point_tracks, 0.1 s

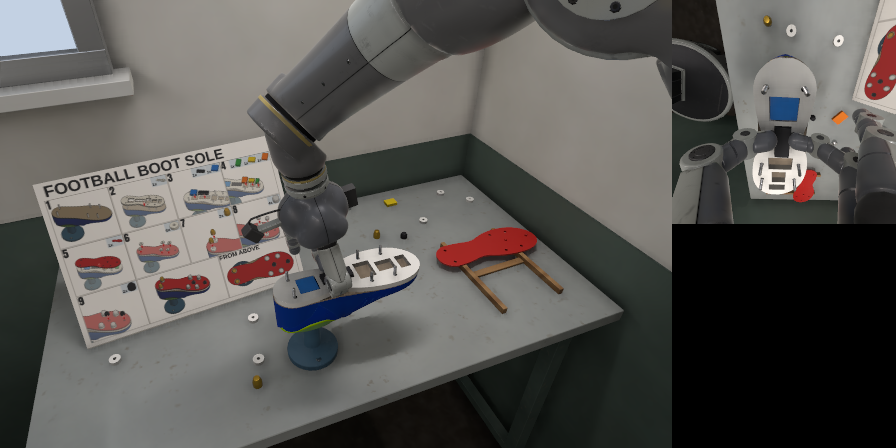R -11 82 723, 15 75 64, -35 -56 75, 13, tips 0 -21 158, 30 98 176, 0 16 160, -30 95 176. Base. Camera 656, -2 -81 -59
0: (314.1, 216.8, 0.646)
1: (331.6, 281.2, 0.710)
2: (324.5, 267.7, 0.735)
3: (0.000, -0.021, 0.158)
4: (0.030, 0.098, 0.176)
5: (0.000, 0.016, 0.160)
6: (-0.030, 0.095, 0.176)
base: (0.000, 0.000, 0.000)

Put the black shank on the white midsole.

0: (314.1, 216.8, 0.646)
1: (330.2, 278.5, 0.715)
2: (325.9, 270.4, 0.730)
3: (0.000, -0.017, 0.156)
5: (0.000, 0.011, 0.158)
6: (-0.030, 0.094, 0.177)
